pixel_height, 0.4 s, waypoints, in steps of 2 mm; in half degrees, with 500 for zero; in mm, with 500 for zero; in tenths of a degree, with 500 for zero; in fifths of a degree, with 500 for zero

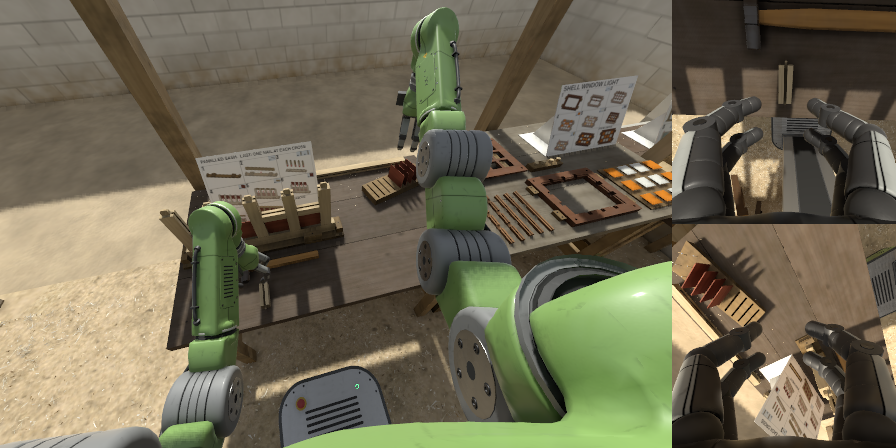R 212 412 623, 1 100 0, -24 1 -97, 43, tips 19 -29 147, 18 29 147, -18 29 147, -18 -29 147. L -242 631 289, 0 100 0, 97 0 25, 45, tips 18 30 147, 18 -31 147, -18 -31 147, -18 31 147. Base. Head -14 53. Camera 1539, 0 80 60, 100 0 0

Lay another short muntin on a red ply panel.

R406140563500500500499t500500500i500500500m500500500r500500500 L263293382500500500501t500500500i500500500m500500501r500500501 B500500500
